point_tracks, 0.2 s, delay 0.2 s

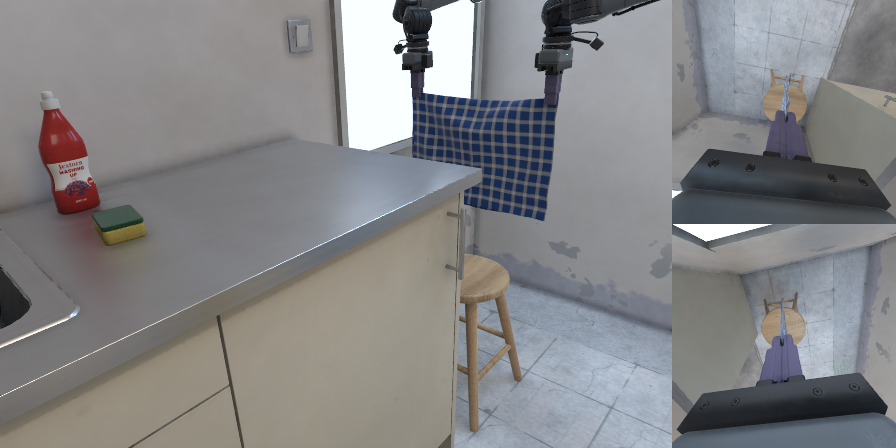R 257 -412 1489, 7 92 38, 71 -31 63, 3. L 552 -319 1211, 7 92 38, -70 32 -64, 3. Base. Camera 1203, -7 -92 -38
0: (416.6, 51.7, 1.443)
1: (414.4, 92.6, 1.482)
2: (418.8, 91.6, 1.496)
10: (555.7, 48.7, 1.165)
11: (548.7, 99.1, 1.204)
12: (552.3, 97.8, 1.218)
base: (0.000, 0.000, 0.000)

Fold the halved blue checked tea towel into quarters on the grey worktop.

0: (416.3, 51.6, 1.442)
1: (413.8, 92.6, 1.480)
2: (418.7, 91.5, 1.496)
10: (555.4, 48.6, 1.164)
11: (548.1, 99.1, 1.202)
12: (552.2, 97.6, 1.218)
base: (0.037, 0.025, 0.000)
